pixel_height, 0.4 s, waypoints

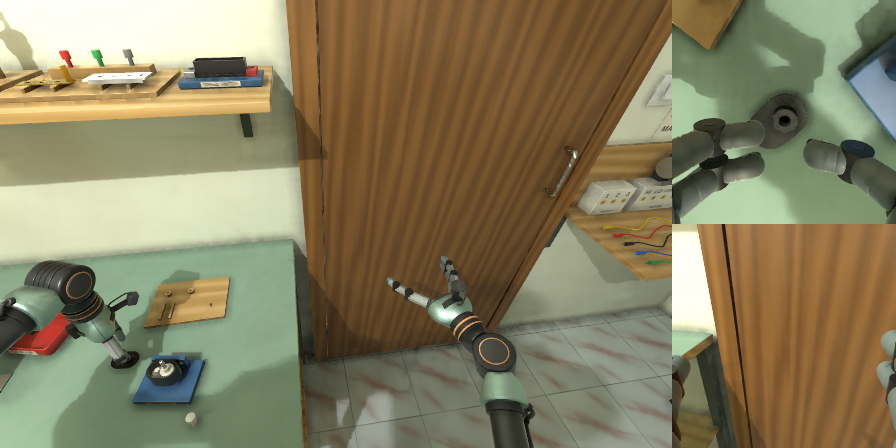R 199 545 489, -36 7 93, 93 -4 36, 126, tips 0 -75 146, 12 74 147, -12 74 147. L -482 646 355, -2 100 3, 71 3 -71, 23, tips 0 21 129, 12 -20 131, -12 -19 131. Base. Camera 699, 0 63 78, 100 0 0

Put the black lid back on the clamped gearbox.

R419272155500500500500 L129359005501500501500t500501500i500500500m500500500 B500500500
